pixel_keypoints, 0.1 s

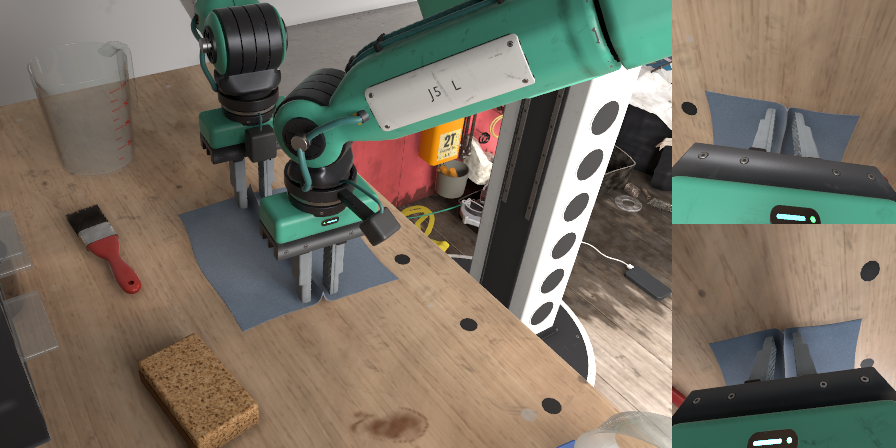R -106 -38 863, -4 78 62, 89 -26 38, 22. L -21 66 736, -4 78 63, -89 25 -38, 22. Camera 523, 4 -78 -62

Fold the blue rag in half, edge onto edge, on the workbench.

R411335501402462503427452499 L481463501465600503493587499
